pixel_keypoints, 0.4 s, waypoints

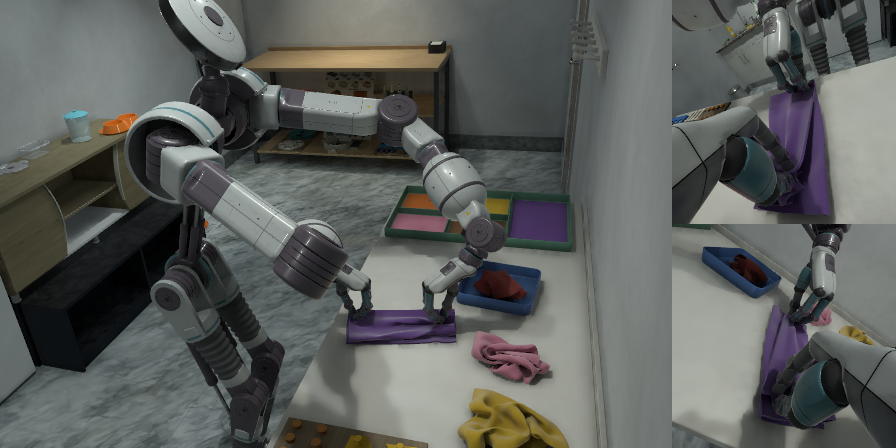R 52 241 1696, 8 89 45, 93 10 -37, 0, tips 24 51 152, 34 72 155, 5 68 153. L 282 240 1644, 7 89 45, 94 -21 26, 0, tips 23 -50 152, 31 -72 155, 5 -67 153. Base. Camera 1024, -7 -89 -45

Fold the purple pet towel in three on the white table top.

R514573500513627500520629500t501526489i496477490m501493497 L605574501614626504597634499t498523501i499484499m500480501
